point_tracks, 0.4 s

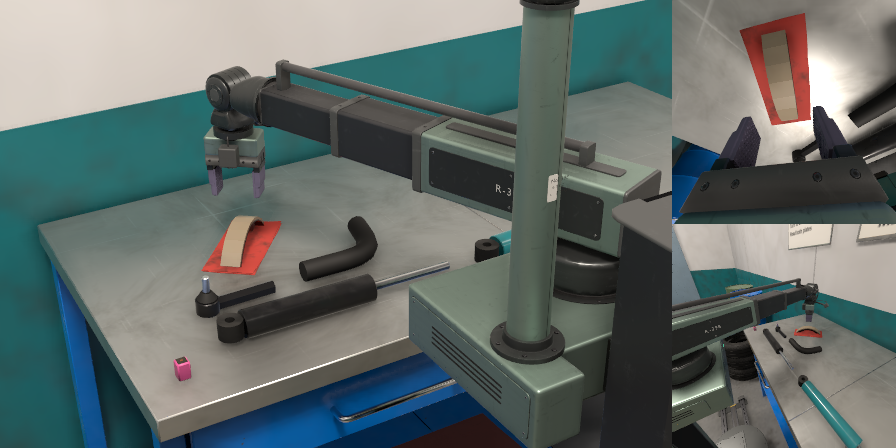R -175 -67 1836, 3 89 46, 98 6 -18, 66. Base. Camera 1807, -3 -89 -46
0: (232.0, 122.8, 1.781)
1: (213.9, 184.2, 1.844)
2: (260.3, 186.9, 1.828)
base: (0.000, 0.000, 0.000)

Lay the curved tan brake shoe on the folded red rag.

done
